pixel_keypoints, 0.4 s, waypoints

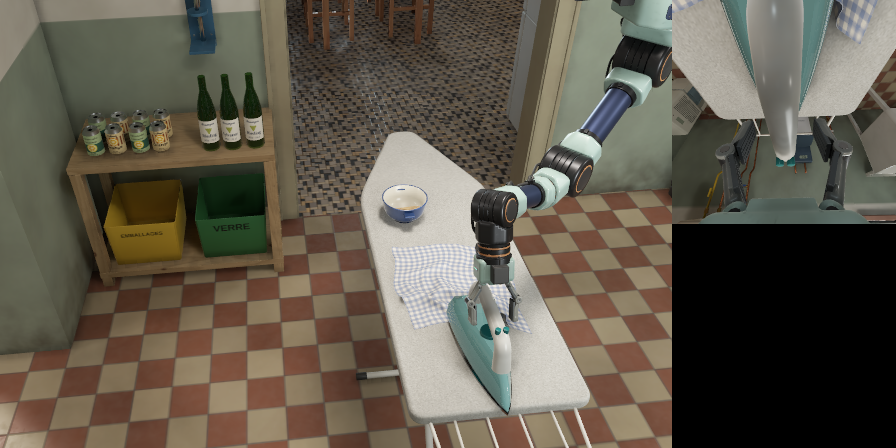R 322 192 1342, 5 96 27, 99 -8 7, 73. Base. Camera 1985, -2 -79 -62

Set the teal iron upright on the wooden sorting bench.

R656558501642641503667637500 B500500500
